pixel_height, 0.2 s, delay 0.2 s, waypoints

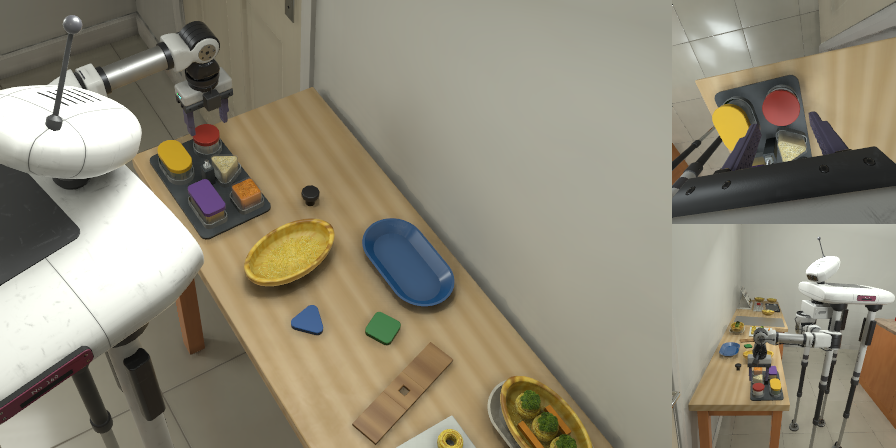R -219 1320 1288, 0 100 0, 83 0 55, 68. Base. Camera 1418, 4 79 61, 100 -5 0

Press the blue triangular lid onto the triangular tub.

R227141111500500500503 B500500500
